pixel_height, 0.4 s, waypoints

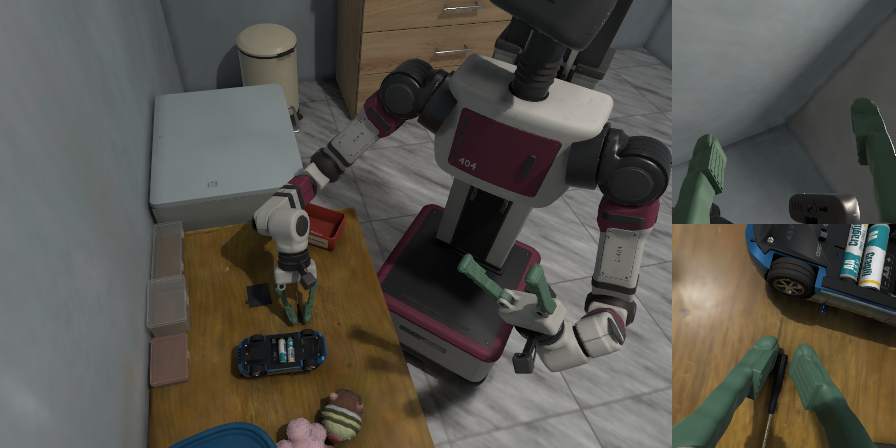R -56 890 489, 9 84 -54, -99 0 -17, 12. L 243 526 364, -65 -73 20, 52 -62 -59, 100. Camera 909, 2 76 65, 100 -3 0

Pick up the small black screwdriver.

R299316014500500500496 L497270383
